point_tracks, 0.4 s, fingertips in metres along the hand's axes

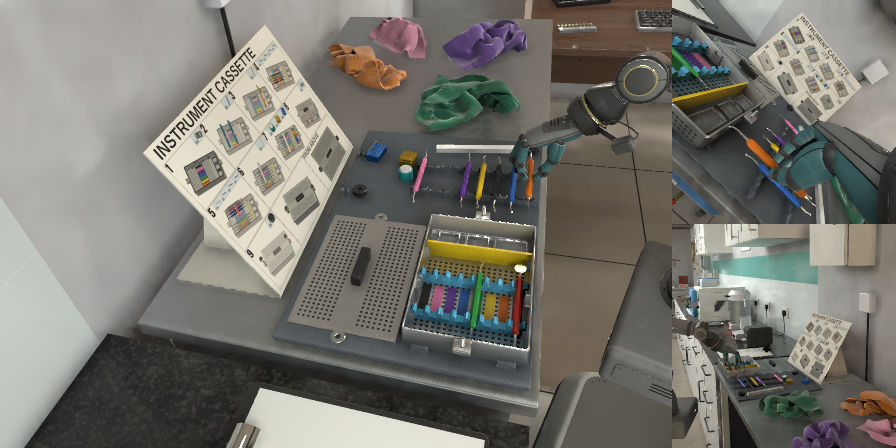R 322 -80 879, 1 72 69, -96 -20 22, 5, tips 12 31 104, 17 48 105, 4 49 105. Base. Camera 642, -11 -74 -67
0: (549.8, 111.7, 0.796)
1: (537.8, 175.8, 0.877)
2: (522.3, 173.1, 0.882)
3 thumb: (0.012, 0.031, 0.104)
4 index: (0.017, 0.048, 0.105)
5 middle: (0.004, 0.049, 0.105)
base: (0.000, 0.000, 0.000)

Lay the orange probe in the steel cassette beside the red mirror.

0: (539.3, 134.1, 0.747)
1: (530.9, 200.2, 0.826)
2: (517.5, 198.3, 0.831)
3 thumb: (0.014, 0.043, 0.100)
4 index: (0.017, 0.041, 0.103)
5 middle: (0.004, 0.046, 0.104)
